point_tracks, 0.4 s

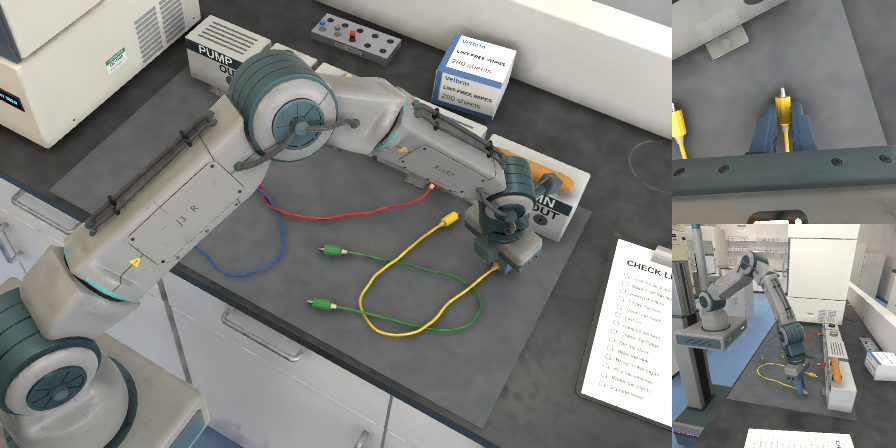R 259 59 1186, 16 48 86, 64 62 -46, 13. Base. Camera 1804, 3 -61 -79
0: (502.3, 224.2, 1.083)
1: (491.9, 253.7, 1.194)
2: (507.5, 267.3, 1.179)
base: (0.000, 0.000, 0.000)

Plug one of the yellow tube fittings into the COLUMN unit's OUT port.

0: (506.9, 216.4, 1.069)
1: (498.1, 249.2, 1.177)
2: (508.1, 257.1, 1.169)
